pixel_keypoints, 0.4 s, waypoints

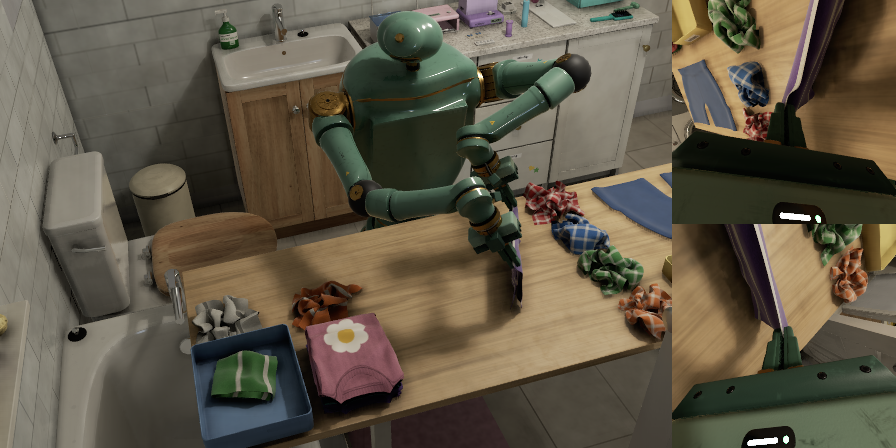R 413 87 1613, 56 70 44, 81 -36 -46, 3. L 451 -55 1787, 56 70 44, -81 36 46, 3. Base. Camera 1243, -7 -78 -62

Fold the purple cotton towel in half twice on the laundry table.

R634513515655568513667561511 L634428513654480512664472510 B500500500
